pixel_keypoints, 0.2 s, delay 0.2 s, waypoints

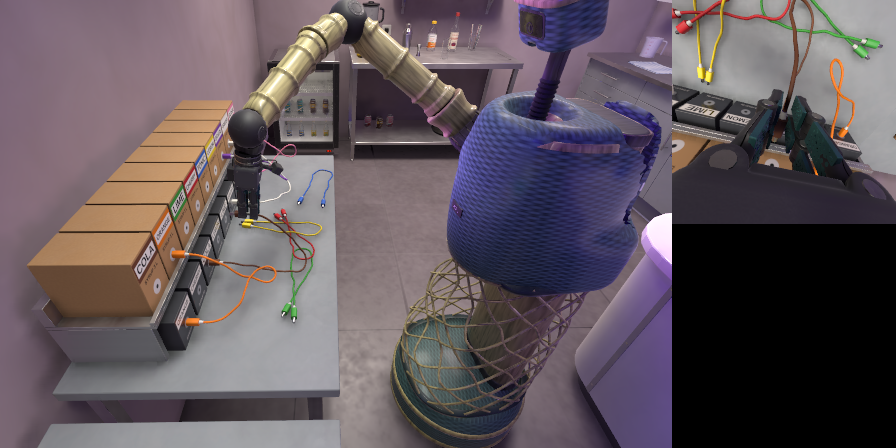R -234 -38 966, -13 78 61, 0 61 -79, 15. Base. Camera 1637, 1 -79 -61

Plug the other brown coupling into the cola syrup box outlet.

R385442391389501394387508405 B500500500
